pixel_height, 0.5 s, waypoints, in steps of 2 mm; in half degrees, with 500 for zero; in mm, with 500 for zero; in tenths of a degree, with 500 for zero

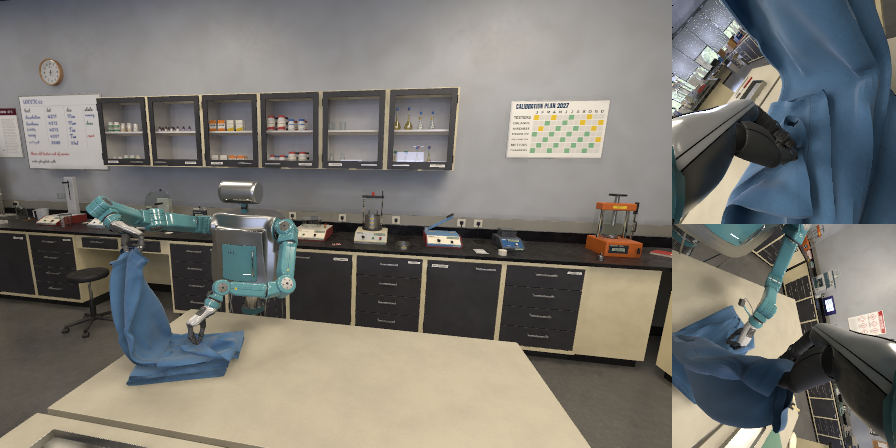R -761 339 1140, 15 90 -41, 96 -4 26, 1, tips 15 36 125, 22 52 126, 5 53 127. L -550 693 1165, -2 100 -4, 57 4 82, 1, tips 16 -38 125, 21 -52 126, 4 -54 126. Base. Camera 778, 0 18 98, 100 -1 0

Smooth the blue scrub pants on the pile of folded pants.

R132255220500500500499t504533485i497479490m500488493 L196338045499500501500t502470487i497520491m501512495 B500500500
